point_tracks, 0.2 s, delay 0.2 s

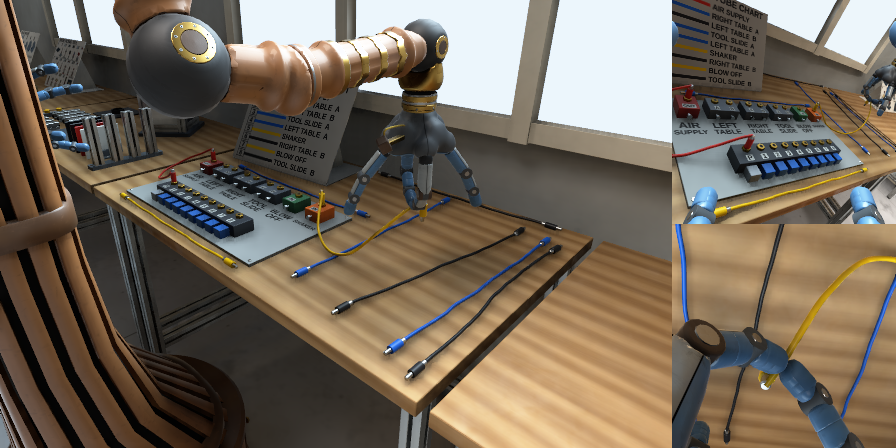R 146 -36 893, 2 90 44, -12 -44 89, 0, tips 0 -10 165, 121 0 174, 0 9 166, -121 0 174. L -662 -279 1167, 98 -10 17, 4 -71 -70, 195, tips 0 110 179, 110 0 179, 0 -109 179, -109 0 179. Camera 505, 0 -90 -44
0: (415.9, 142.1, 0.841)
1: (413.7, 206.1, 0.884)
2: (410.9, 201.9, 0.902)
3: (0.000, -0.010, 0.165)
4: (0.121, 0.000, 0.174)
5: (0.000, 0.009, 0.166)
6: (-0.121, 0.000, 0.174)
10: (13.1, 113.0, 1.147)
11: (49.8, 68.9, 1.091)
12: (80.9, 145.8, 1.243)
13: (0.000, 0.110, 0.179)
14: (0.110, 0.000, 0.179)
15: (0.000, -0.109, 0.179)
16: (-0.109, 0.000, 0.179)

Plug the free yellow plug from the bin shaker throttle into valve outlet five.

0: (391.8, 129.5, 0.839)
1: (391.5, 194.1, 0.883)
2: (386.6, 190.4, 0.900)
3: (0.000, -0.002, 0.160)
5: (0.000, 0.000, 0.159)
6: (-0.122, 0.000, 0.174)
10: (13.2, 113.0, 1.148)
11: (49.8, 68.9, 1.092)
12: (80.9, 145.9, 1.243)
15: (0.000, -0.110, 0.179)
16: (-0.110, 0.000, 0.179)
